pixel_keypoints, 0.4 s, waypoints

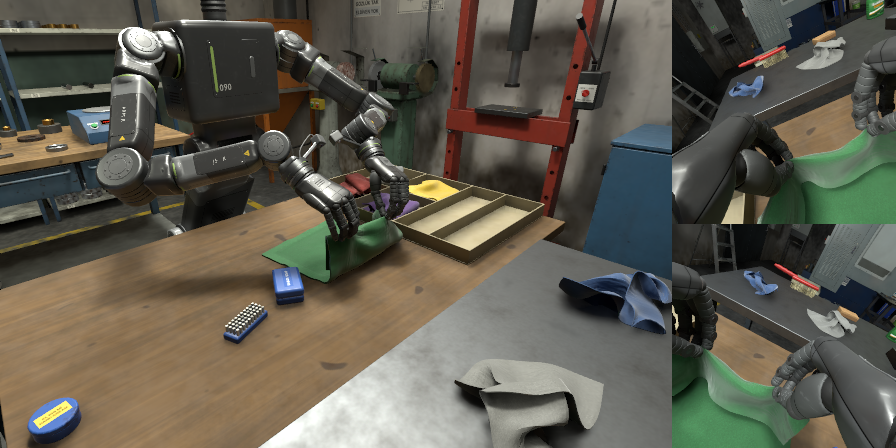R 26 12 830, 35 83 44, 70 8 -71, 0, tips 16 43 123, 24 55 126, 4 55 125, -12 49 122, -28 51 109. L 113 -24 910, -4 100 8, -70 -9 71, 0, tips 16 -45 121, 19 -59 125, 4 -57 125, -13 -53 122, -28 -54 109. Base. Camera 1272, -2 -91 -42

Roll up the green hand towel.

R500446486514518492521520493t502526487i496483492m501493497r500500500l500501500 L558415489550493494557494494t502479490i501516494m501508496r500500500l500500500
